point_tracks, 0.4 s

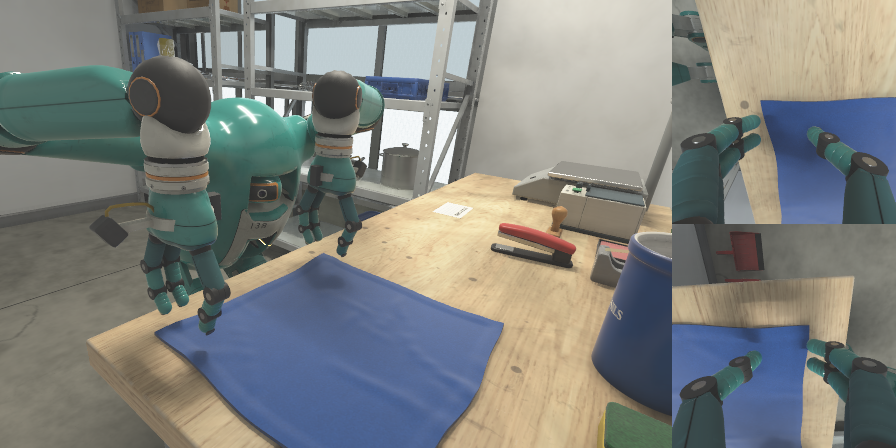R -171 99 431, -6 94 34, -80 -25 54, 49, tips 0 -33 146, 12 33 146, -12 33 146. L -15 28 635, -7 94 34, 71 29 -64, 51, tips 0 35 146, 12 -34 147, -12 -34 147. Camera 1191, 7 -94 -34
0: (180.1, 210.3, 0.390)
1: (206.3, 319.6, 0.413)
2: (171.7, 297.1, 0.450)
3: (0.000, -0.033, 0.146)
4: (0.012, 0.033, 0.146)
5: (-0.012, 0.033, 0.146)
10: (331.2, 170.2, 0.593)
11: (341.4, 245.9, 0.612)
12: (312.5, 232.7, 0.657)
13: (0.000, 0.035, 0.146)
14: (0.012, -0.034, 0.147)
15: (-0.012, -0.034, 0.147)

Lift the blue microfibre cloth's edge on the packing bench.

0: (181.4, 215.5, 0.392)
1: (204.0, 321.7, 0.418)
2: (175.9, 303.3, 0.448)
3: (0.000, -0.027, 0.146)
4: (0.012, 0.027, 0.146)
5: (-0.012, 0.026, 0.146)
10: (331.3, 179.8, 0.594)
11: (340.7, 253.3, 0.619)
12: (313.1, 242.9, 0.651)
13: (0.000, 0.030, 0.145)
14: (0.012, -0.029, 0.146)
15: (-0.012, -0.029, 0.146)
